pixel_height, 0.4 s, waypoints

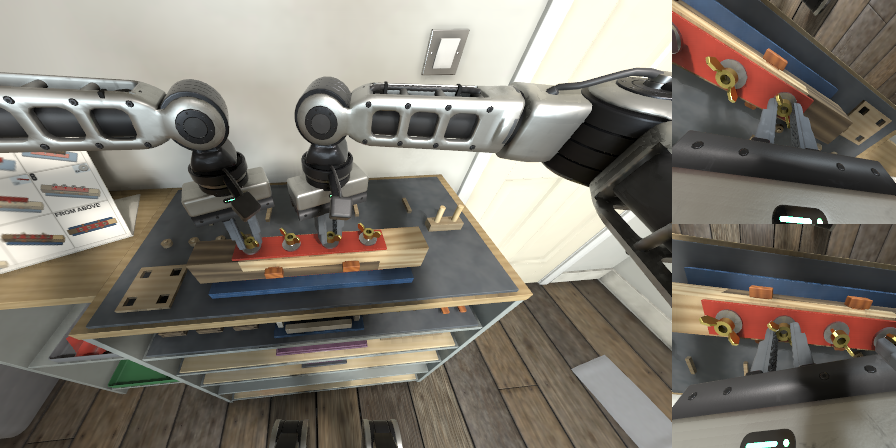R -11 301 276, 0 100 1, -91 1 -42, 18. L -155 300 262, 0 100 0, -91 0 -42, 18. Base. Head 0 45. Camera 421, 0 71 71, 100 0 0

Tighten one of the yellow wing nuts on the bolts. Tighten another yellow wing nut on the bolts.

R329233120500513500482 L248238121499514500482 B500500500
